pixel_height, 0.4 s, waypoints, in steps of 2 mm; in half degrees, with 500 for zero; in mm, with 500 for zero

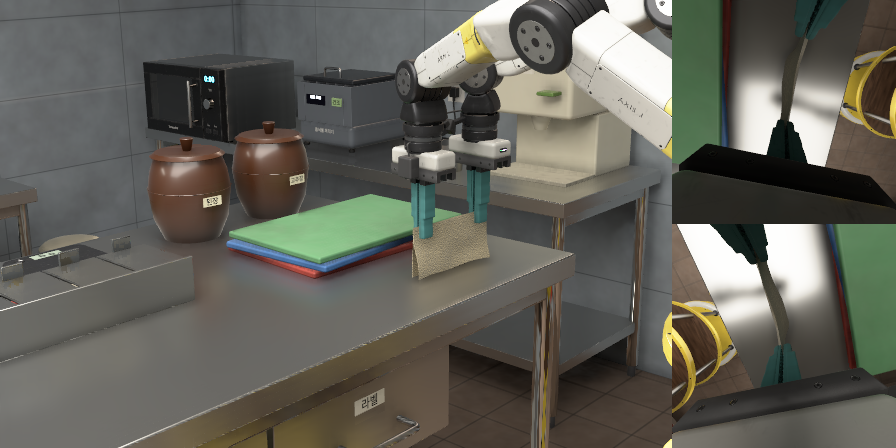R 249 469 1718, 0 100 0, -64 0 77, 3. L 141 469 1623, 0 100 0, 64 0 -77, 3. Camera 1415, -1 27 96, 100 2 0

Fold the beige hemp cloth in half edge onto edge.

R489194483500496500498 L440208483500495500499
